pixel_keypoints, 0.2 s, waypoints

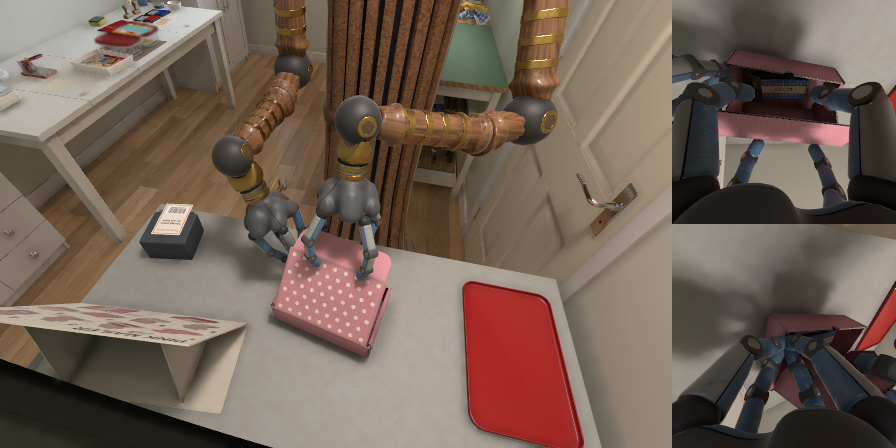R -103 76 807, 38 76 53, 49 33 -81, 0, tips 0 -8 179, 9 1 180, -1 10 180, -9 1 180. L 12 60 705, -9 84 53, 83 -22 51, 105, tips 0 63 179, 66 -1 178, 0 -61 179, -77 -3 179. Base. Camera 751, 3 -66 -75

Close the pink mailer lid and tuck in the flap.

R435491507457543507460548507t500530478i456499463m500455462r544500463 L510470493531526504475554493t500511500i508501500m500488499r484503496 B500500500
